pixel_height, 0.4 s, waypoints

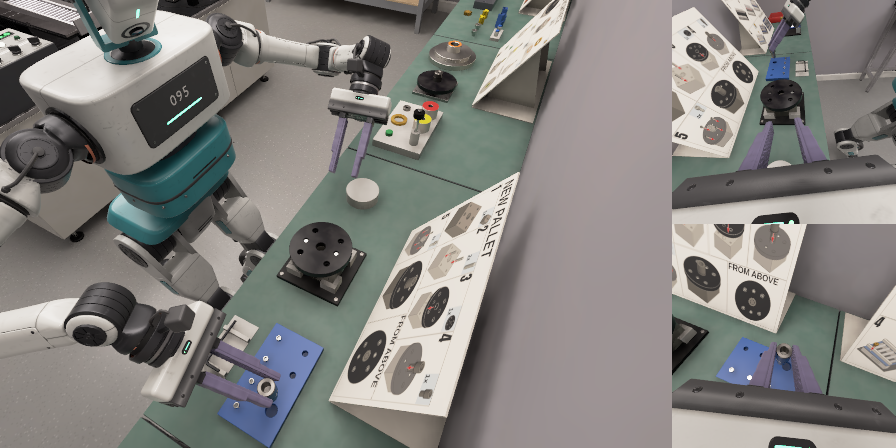R -116 596 142, 69 71 -16, -23 -1 -97, 27. L 11 548 579, -25 62 -75, -95 0 32, 40. Base. Camera 695, -1 79 61, 100 1 0

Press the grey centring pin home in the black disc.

R279325152500491500473 L343168147
